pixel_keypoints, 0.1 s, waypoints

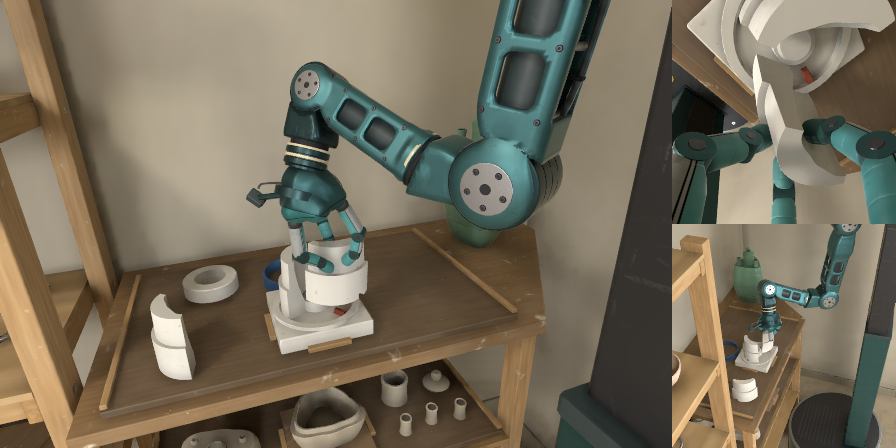R 0 52 656, 30 81 50, 71 -54 44, 22, tips 0 -17 151, 21 12 152, -14 8 150. Base. Camera 449, -5 -93 -38

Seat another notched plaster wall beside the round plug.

R449464503475570500488554491t502512494i473482482m517502493 B501500500
